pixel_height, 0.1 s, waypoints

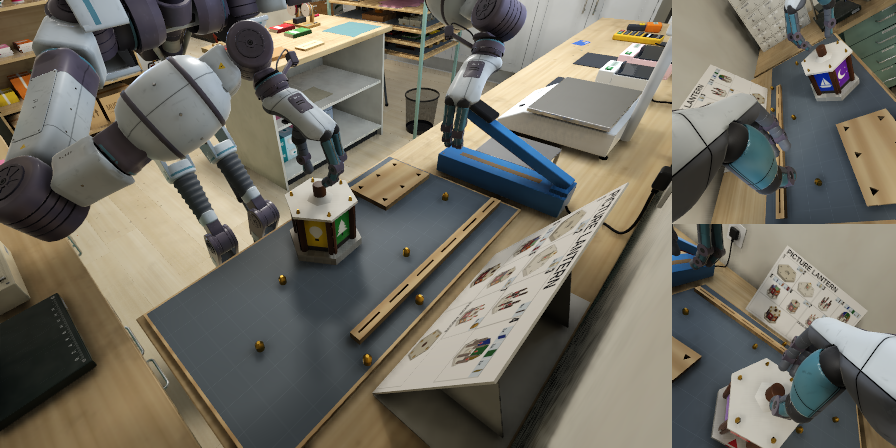R -61 407 633, 2 100 -2, 77 -2 -64, 42, tips 22 27 153, 30 89 154, 6 89 154. L 249 416 764, 0 100 0, 50 0 87, 26, tips 21 -34 153, 30 -81 154, 6 -81 154. Base. Camera 610, -4 66 75, 100 7 0

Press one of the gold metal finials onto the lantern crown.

R313167221501491500500t500500500i500500500m500500500 L454134194500500500501t500500500i500500501m500501500 B500500500
